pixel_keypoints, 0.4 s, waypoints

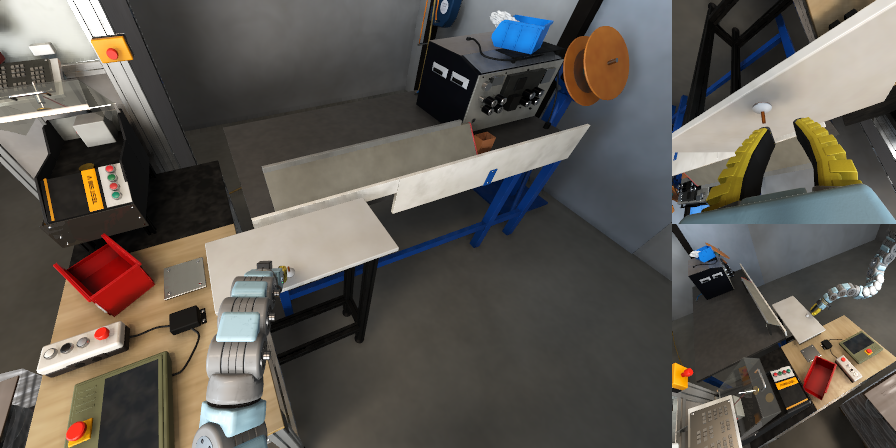R -178 135 824, -4 -4 100, -100 4 -4, 29. Base. Camera 768, 0 -68 -74

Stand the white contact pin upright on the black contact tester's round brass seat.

R442577523456564519442565520
